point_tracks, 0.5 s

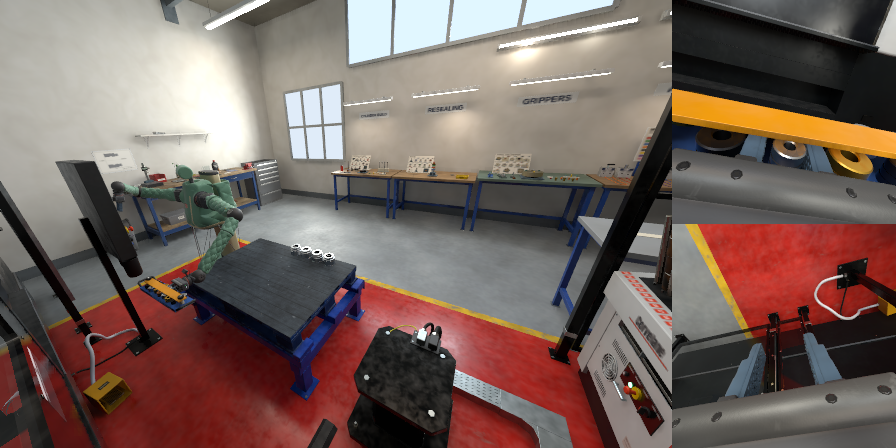R -1925 -126 1995, -9 98 18, 85 17 -50, 46. L -1021 402 1315, -53 26 -80, -85 -16 51, 31. Base. Camera 1537, -5 -92 -39
0: (117.7, 195.4, 1.974)
1: (117.5, 208.4, 2.011)
2: (120.2, 209.4, 1.978)
10: (183.0, 281.8, 1.411)
11: (159.1, 290.1, 1.328)
12: (163.0, 292.9, 1.302)
base: (0.000, 0.000, 0.000)

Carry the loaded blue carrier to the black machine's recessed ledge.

0: (117.8, 195.3, 1.975)
1: (117.6, 208.3, 2.012)
2: (120.2, 209.3, 1.979)
10: (182.6, 280.9, 1.409)
11: (158.5, 289.1, 1.325)
12: (162.5, 291.8, 1.299)
base: (0.017, 0.000, 0.000)
